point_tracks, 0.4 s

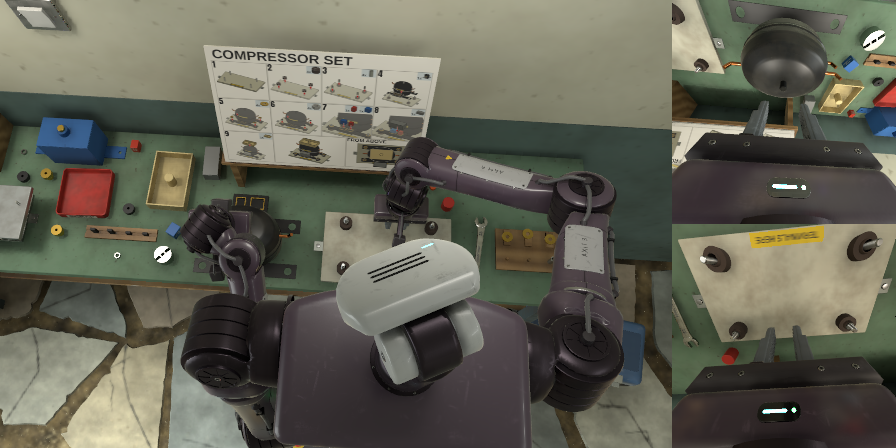R 136 -1 1330, 0 32 95, -100 -5 1, 24. L -212 -10 1194, 3 -9 100, -100 -6 2, 44. Base. Camera 1339, 0 -32 -95
0: (401.0, 204.4, 1.216)
1: (405.0, 223.3, 1.330)
2: (385.3, 222.2, 1.331)
10: (217.0, 223.3, 1.075)
11: (214.6, 216.9, 1.195)
12: (246.2, 218.7, 1.194)
base: (0.000, 0.000, 0.000)

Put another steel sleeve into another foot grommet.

0: (435.7, 210.6, 1.213)
1: (436.7, 229.2, 1.326)
2: (417.0, 228.1, 1.327)
10: (217.4, 223.3, 1.075)
11: (214.9, 216.9, 1.195)
12: (246.5, 218.7, 1.193)
